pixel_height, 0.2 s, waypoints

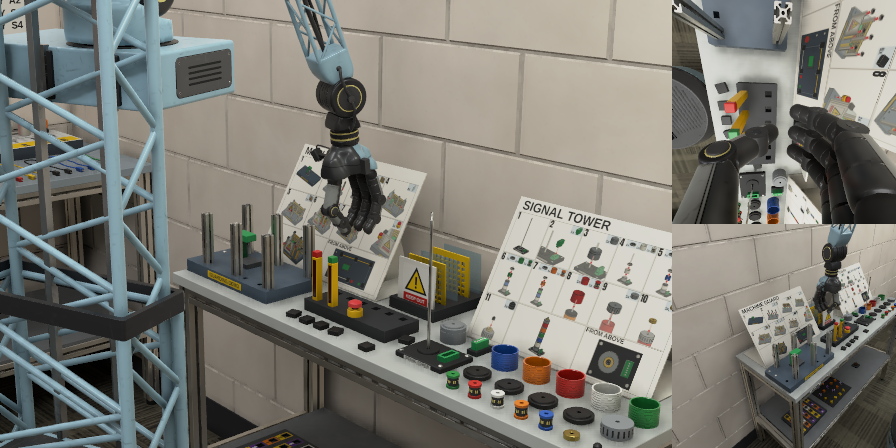R 36 618 2167, 9 99 7, 75 -12 65, 12, tips 0 -20 175, 30 16 178, 0 16 178, -30 16 178. Camera 802, 0 28 96, 100 0 0

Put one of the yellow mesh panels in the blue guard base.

R356222184500500499501t500501500i500502500m500501501r500502500
